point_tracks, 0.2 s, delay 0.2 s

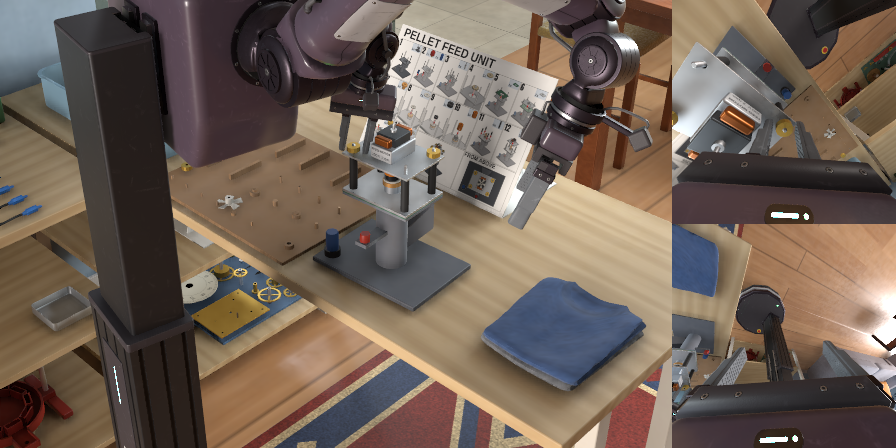R 244 -31 1323, -39 80 46, -25 39 -89, 110. L 33 -144 1833, -15 78 61, -99 -15 -5, 31. Base. Camera 1914, -1 -83 -55
0: (567.7, 121.0, 1.268)
1: (526.3, 181.1, 1.381)
2: (517.9, 218.5, 1.266)
10: (364.4, 85.9, 1.760)
11: (339.5, 141.0, 1.832)
12: (367.6, 145.4, 1.834)
base: (0.000, 0.000, 0.000)

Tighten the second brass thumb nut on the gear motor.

0: (567.8, 120.8, 1.268)
1: (526.4, 181.0, 1.381)
2: (518.0, 218.2, 1.266)
10: (365.2, 86.9, 1.764)
11: (343.8, 148.2, 1.821)
12: (363.5, 139.5, 1.853)
